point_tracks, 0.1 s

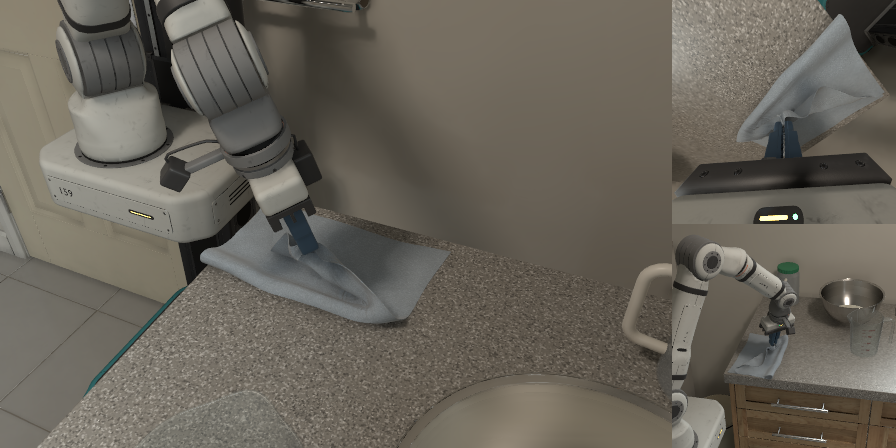R -35 17 671, 30 69 66, -32 -58 75, 2. Camera 490, -1 -79 -61
0: (264.0, 157.8, 0.592)
1: (307.0, 244.3, 0.663)
2: (301.6, 232.4, 0.679)

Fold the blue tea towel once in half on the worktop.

0: (291.9, 140.1, 0.594)
1: (317.0, 233.0, 0.665)
2: (310.6, 222.9, 0.680)
